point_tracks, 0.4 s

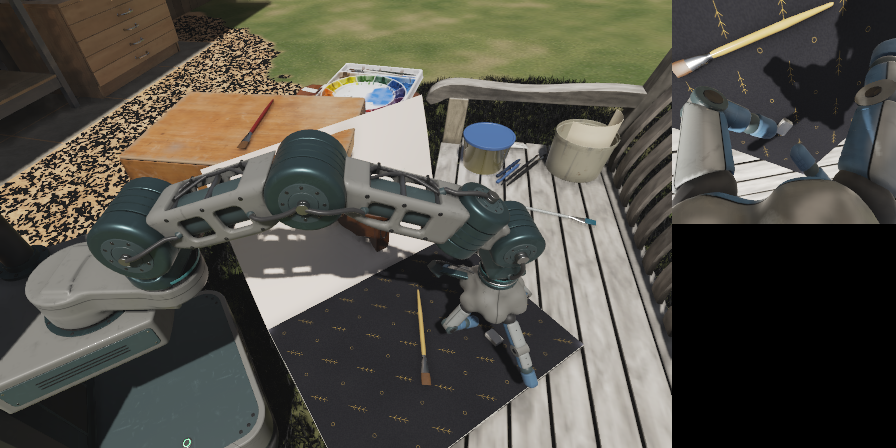R 279 186 708, 15 66 74, 92 -36 13, 28, tips 0 -24 128, 124 0 138, 0 23 127, -124 0 138. Camera 705, -6 -72 -69
0: (492.3, 287.2, 0.619)
1: (470.9, 325.7, 0.705)
2: (492.9, 315.7, 0.711)
3: (0.000, -0.024, 0.128)
4: (0.124, 0.000, 0.138)
5: (0.000, 0.023, 0.127)
6: (-0.124, 0.000, 0.138)

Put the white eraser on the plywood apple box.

0: (505.6, 300.1, 0.629)
1: (485.1, 336.6, 0.715)
2: (504.2, 322.8, 0.725)
3: (0.000, -0.023, 0.128)
5: (0.000, 0.024, 0.128)
